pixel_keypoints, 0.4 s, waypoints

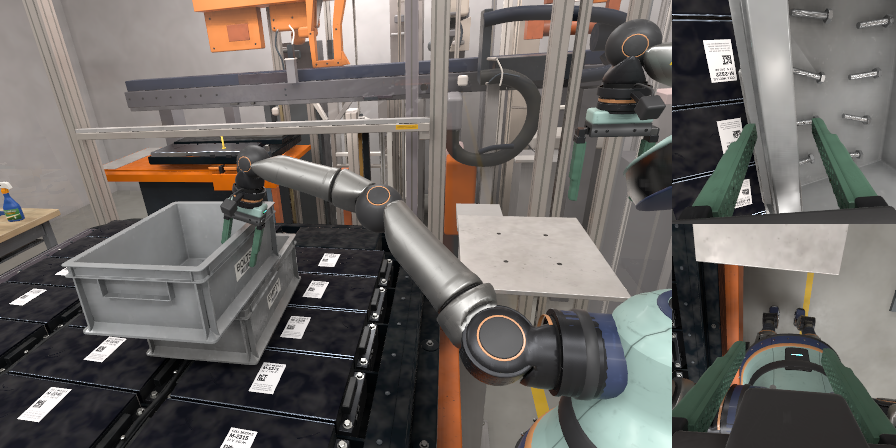R 448 -52 693, 7 91 40, 97 3 -25, 80. L -221 74 941, -23 88 41, -95 -29 9, 57. Camera 524, -7 -91 -40

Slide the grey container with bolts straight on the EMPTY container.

R780344500 L392496364365556387399578390
